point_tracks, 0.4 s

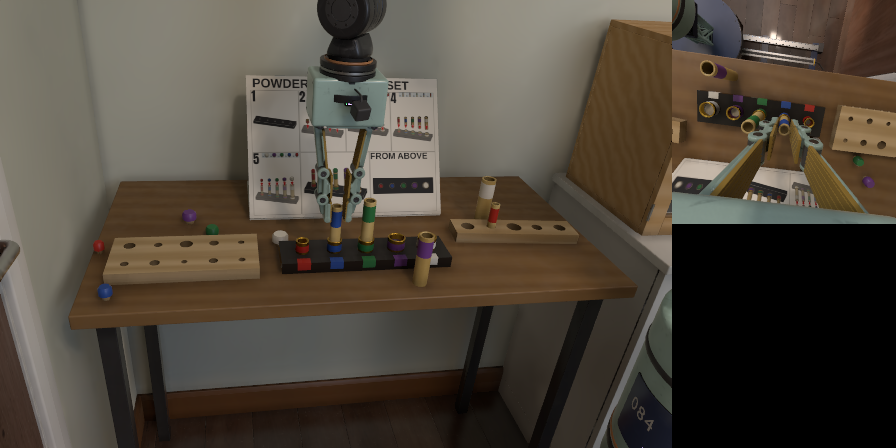R 2 -31 997, -7 87 49, -98 2 -18, 24. Base. Camera 1368, 6 -87 -48
0: (341.0, 142.9, 0.939)
1: (348.1, 205.6, 1.001)
2: (324.1, 206.0, 0.993)
base: (0.000, 0.000, 0.000)

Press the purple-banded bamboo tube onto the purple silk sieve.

0: (341.2, 139.8, 0.936)
1: (350.8, 202.8, 0.999)
2: (321.8, 203.3, 0.989)
